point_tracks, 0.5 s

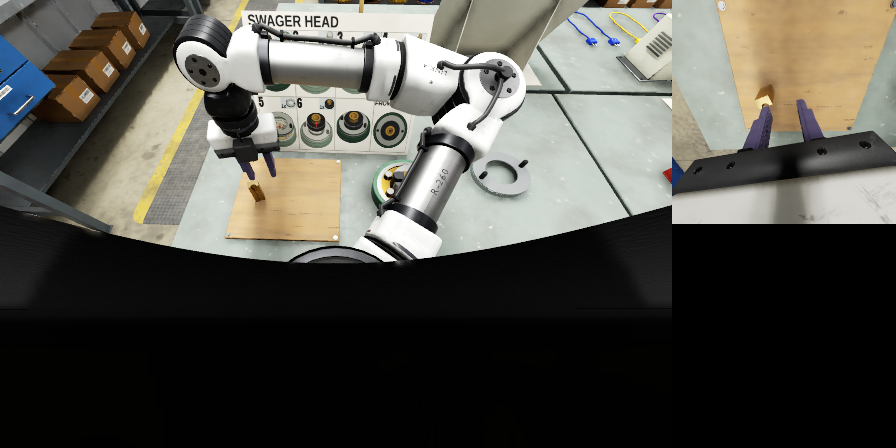R -161 -113 485, 1 46 89, 98 -16 8, 35. Base. Head 0 63. Camera 481, 0 -45 -89
0: (239.4, 123.8, 0.379)
1: (247.8, 172.7, 0.483)
2: (273.6, 169.0, 0.488)
base: (0.000, 0.000, 0.000)
head: (-0.001, 1.099)

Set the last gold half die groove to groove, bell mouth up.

0: (222.9, 128.2, 0.384)
1: (234.7, 176.9, 0.487)
2: (260.0, 170.1, 0.495)
